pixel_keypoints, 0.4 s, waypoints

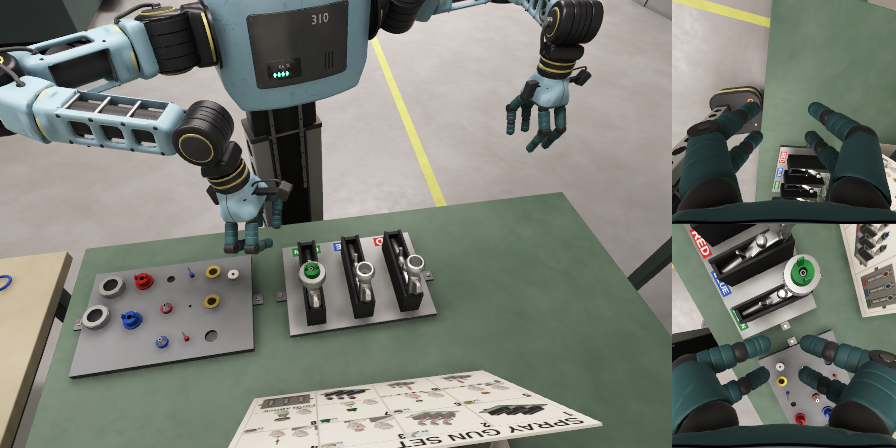R -121 26 677, 26 67 70, -24 74 -63, 24, tips 19 -19 109, 19 22 110, -19 22 109, -19 -22 109. L 403 -185 812, 1 71 71, 31 67 -68, 49, tips 19 33 131, 19 -33 131, -19 -33 131, -19 33 131. Base. Camera 715, 1 -64 -77

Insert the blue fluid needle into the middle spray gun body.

R352469580391523566385544577t500503500i500494499m500493499r500507499 L711284500702381497679353502t500501500i500499500m500499500r500500500 B500500500
